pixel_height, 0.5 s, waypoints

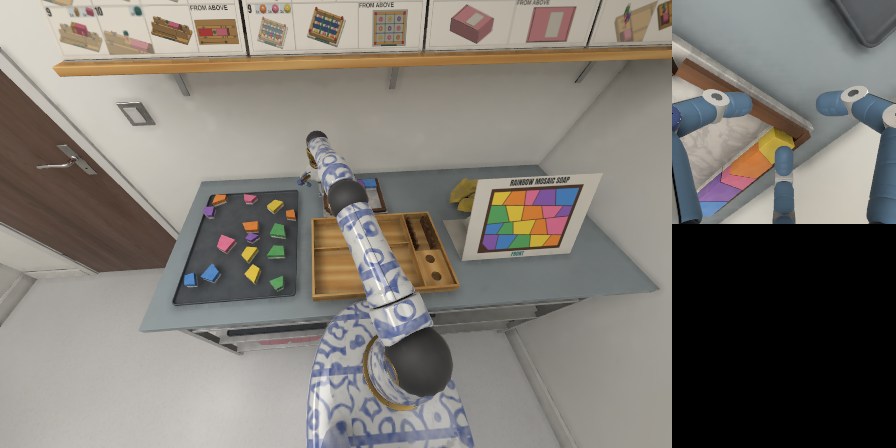R -79 675 719, -6 98 18, -29 -19 94, 58, tips 0 -37 138, 32 18 138, -32 18 138. Base. Camera 745, 0 79 61, 100 0 0

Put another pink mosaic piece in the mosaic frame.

R317186069500500500499t500500500i500501500m500500500 B499599501
